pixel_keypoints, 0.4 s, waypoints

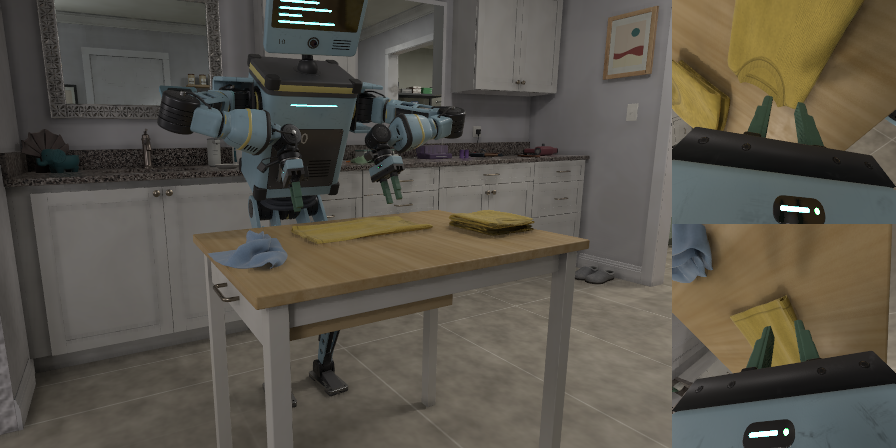R -109 -53 1294, 19 96 -21, -23 25 94, 30. L 183 -82 1426, 23 95 -20, -58 29 76, 32. Base. Camera 1017, -1 -98 -18

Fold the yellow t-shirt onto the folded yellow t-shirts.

R469398492472456500474461509 L551393458549453467566447471 B500500500
